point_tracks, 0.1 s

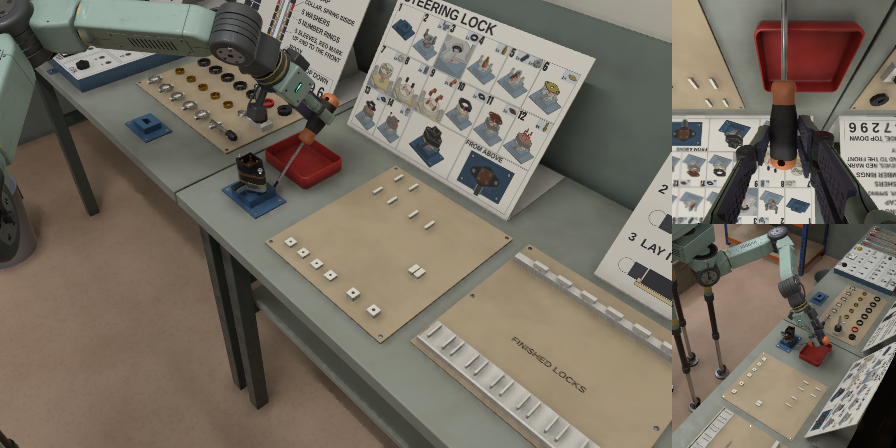R -33 -206 1039, 46 29 84, -67 -51 55, 33. Base. Camera 682, 0 -73 -68
0: (281.4, 77.1, 0.939)
1: (326.5, 116.1, 1.025)
2: (307.8, 104.6, 1.054)
base: (0.000, 0.000, 0.000)

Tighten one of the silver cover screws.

0: (279.9, 77.8, 0.937)
1: (322.2, 116.4, 1.026)
2: (308.1, 107.7, 1.048)
